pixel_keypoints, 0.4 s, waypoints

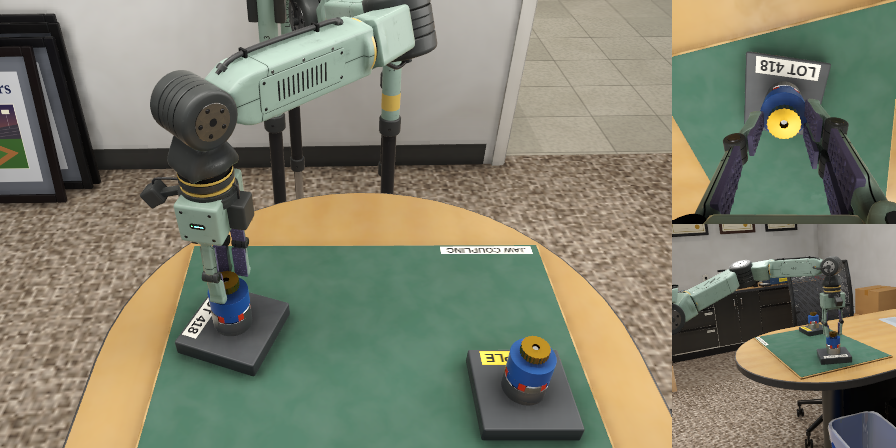R -146 69 780, 1 77 64, 22 -63 74, 42. Base. Camera 674, -1 -77 -64

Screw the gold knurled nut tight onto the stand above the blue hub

R377469501390602499388553500 B499500500
